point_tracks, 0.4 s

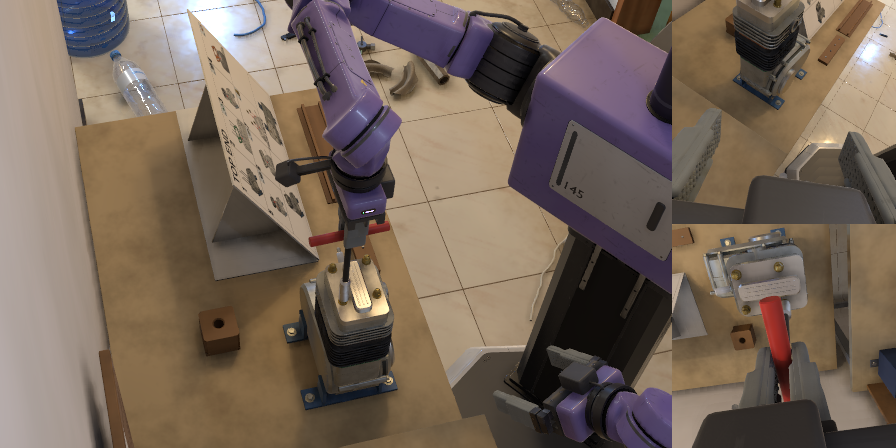R 21 11 1407, -4 59 80, 28 78 -56, 13. L 257 205 1392, -56 -15 82, 75 -51 42, 94. Base. Camera 1592, 5 -59 -80
0: (356.5, 174.3, 1.310)
1: (347.5, 221.3, 1.416)
2: (354.8, 241.1, 1.398)
10: (599.7, 405.3, 1.294)
11: (558.9, 354.4, 1.416)
12: (500.4, 403.7, 1.368)
base: (0.000, 0.000, 0.000)

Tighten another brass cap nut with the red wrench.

0: (354.4, 173.8, 1.311)
1: (338.0, 227.4, 1.410)
2: (359.9, 234.3, 1.405)
10: (600.0, 405.3, 1.294)
11: (559.2, 354.4, 1.416)
12: (500.6, 403.7, 1.368)
